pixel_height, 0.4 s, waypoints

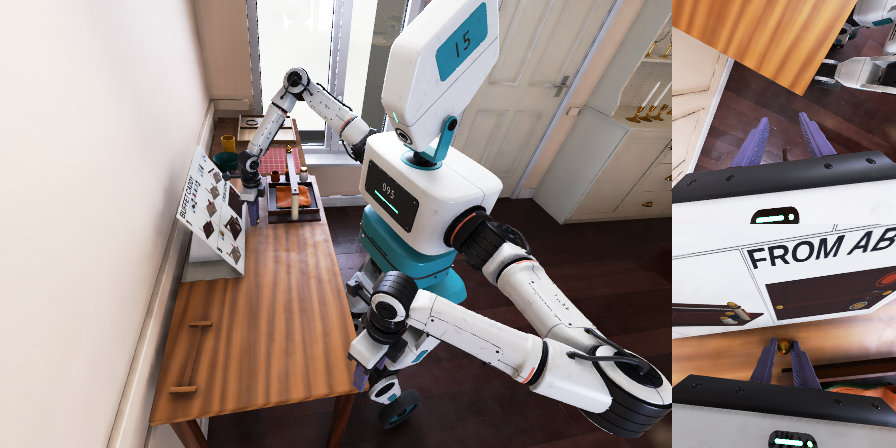R -245 820 975, 0 100 0, 8 0 100, 26. L 128 659 315, 0 100 0, 68 0 73, 55. Base. Camera 837, 6 64 77, 100 -9 0

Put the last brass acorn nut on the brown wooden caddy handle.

R256204088501484500474 L368372178 B500500500
